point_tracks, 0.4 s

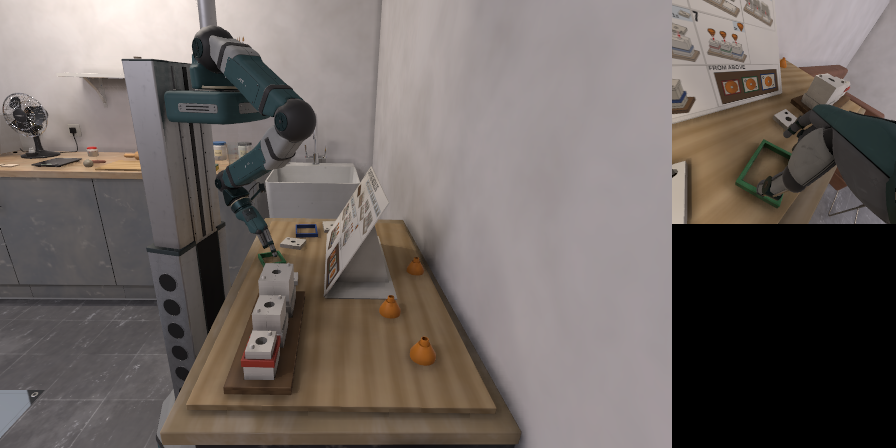R -203 70 1087, 32 82 48, 41 33 -85, 52, tips 15 1 124, 15 92 125, 6 44 74. Base. Camera 528, 2 -93 -36
0: (252.2, 213.4, 1.030)
1: (266.1, 241.5, 1.118)
2: (272.1, 250.6, 1.057)
3: (0.015, 0.001, 0.124)
4: (0.015, 0.092, 0.125)
5: (0.006, 0.044, 0.074)
base: (0.000, 0.000, 0.000)

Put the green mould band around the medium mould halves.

0: (252.4, 215.3, 1.036)
1: (266.1, 242.9, 1.124)
2: (272.5, 252.0, 1.063)
5: (0.006, 0.044, 0.073)
